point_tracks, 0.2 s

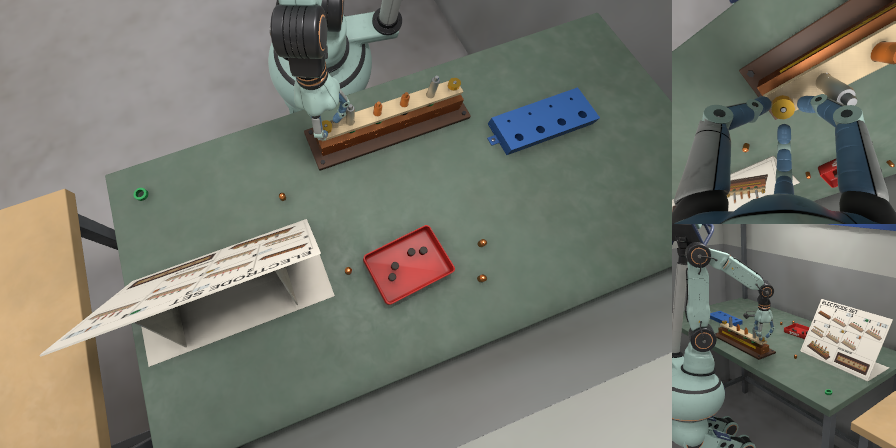R -25 -231 763, 13 27 95, 79 56 -26, 35, tips 0 -25 147, 23 13 147, -22 13 147. Base. Camera 760, -2 -30 -95
0: (314.5, 86.8, 0.648)
1: (314.8, 115.8, 0.770)
2: (333.7, 127.4, 0.755)
3: (0.000, -0.025, 0.147)
4: (0.023, 0.013, 0.147)
5: (-0.022, 0.013, 0.147)
base: (0.000, 0.000, 0.000)

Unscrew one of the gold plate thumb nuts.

0: (314.3, 87.0, 0.648)
1: (319.6, 112.3, 0.771)
2: (328.8, 131.1, 0.755)
4: (0.023, 0.012, 0.147)
